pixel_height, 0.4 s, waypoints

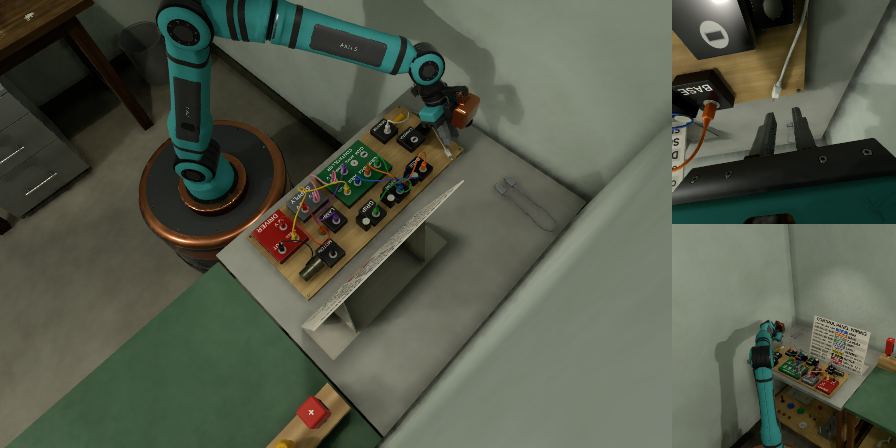R 247 951 704, 39 86 -34, 65 0 76, 23. Camera 1019, -6 90 43, 100 7 0

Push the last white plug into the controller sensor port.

R449138058
